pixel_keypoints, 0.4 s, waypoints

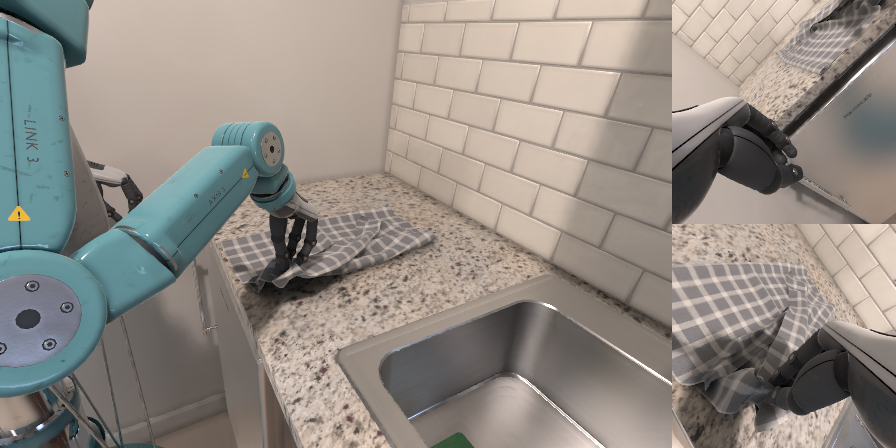R -77 59 609, -13 92 38, 65 -21 73, 0, tips 13 34 125, 21 47 125, 5 50 125. L -470 -20 800, 12 85 52, -90 31 -30, 10, tips 15 -34 124, 21 -59 125, 4 -60 125. Camera 1324, 5 -89 -46

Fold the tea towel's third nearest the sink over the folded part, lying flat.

R445431530432533522441530520t505535485i497481491m501491495 L264409500279489499298481502t500500500i500500500m500500500
